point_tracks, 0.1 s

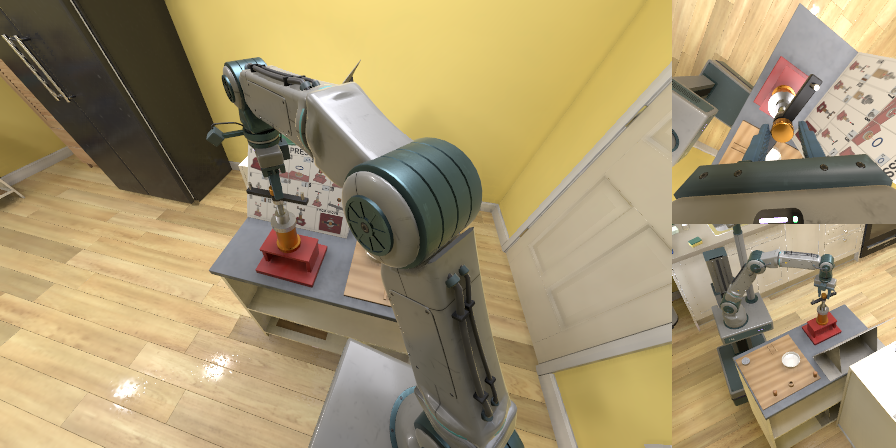R -147 -88 549, 0 68 74, -39 -68 62, 41. Camera 1465, 0 -67 -74
0: (263.5, 140.7, 0.460)
1: (278.1, 194.4, 0.530)
2: (272.5, 180.1, 0.568)

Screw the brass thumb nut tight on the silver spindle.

0: (263.4, 140.6, 0.460)
1: (280.0, 193.8, 0.531)
2: (270.5, 180.7, 0.565)
